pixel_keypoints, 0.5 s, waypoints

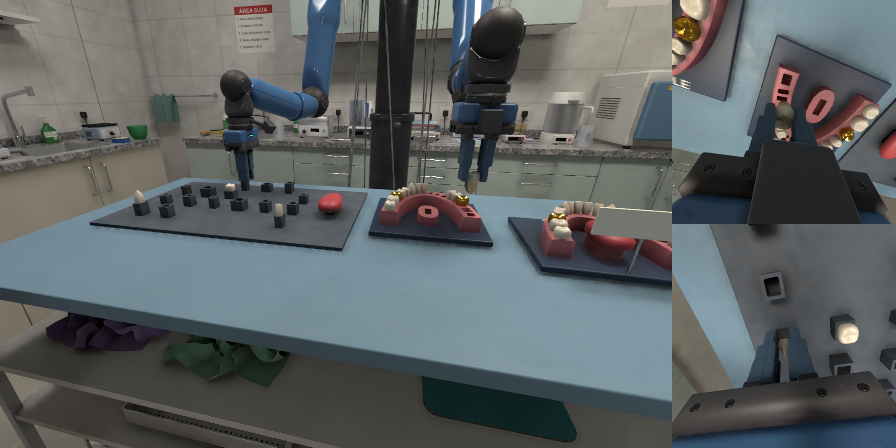R -245 -131 848, 0 92 38, -22 37 -90, 15. L 254 -93 576, 0 92 38, -100 -2 5, 23. Base. Camera 1151, 0 -92 -38

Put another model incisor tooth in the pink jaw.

R405354495411422488408424505 L646321501629424500640424502 B500500500
